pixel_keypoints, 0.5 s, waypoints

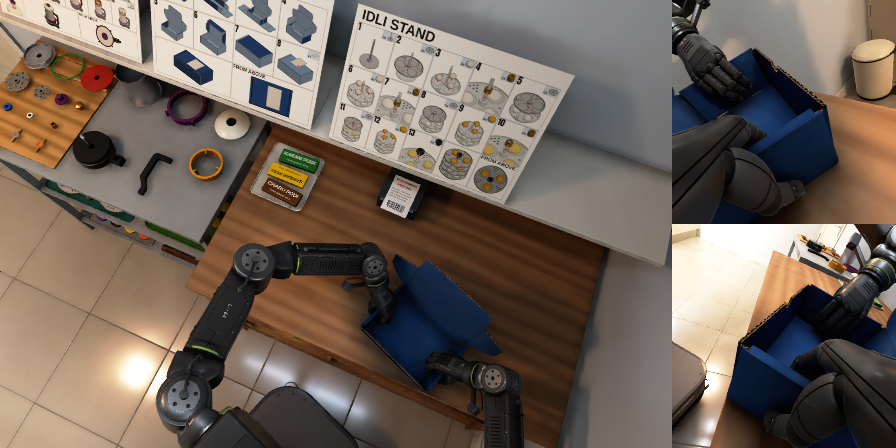R 256 390 1233, -19 53 82, -74 -63 24, 17, tips 13 27 103, 18 57 105, 4 57 104, -10 67 102, -23 55 92. L 105 249 1301, -20 49 85, -67 -70 25, 5, tips 15 -32 104, 18 -49 105, 3 -49 105, -10 -49 101, -24 -48 92. Base. Camera 2122, 0 -36 -93

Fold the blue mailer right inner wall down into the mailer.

R614701504602729503596721500t502518493i500487496m500493498r500495499l500498500 L551613507534633505539641507t499488495i500505498m501503498r500501499l501501499 B500500500
